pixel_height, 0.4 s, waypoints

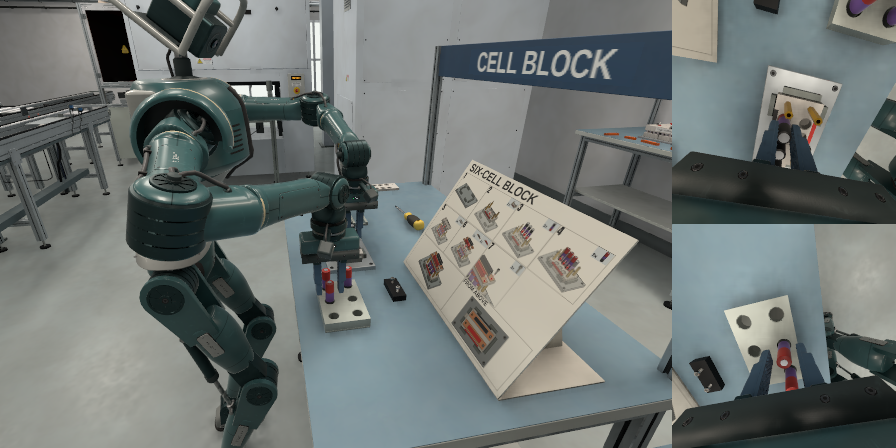R -15 427 622, 0 100 0, -98 0 -18, 34. L 43 413 844, 0 100 1, -98 0 -18, 17. Base. Camera 484, 0 42 91, 100 1 0

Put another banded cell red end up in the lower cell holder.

R329286057500500500466 L352232071500500500483 B500500500
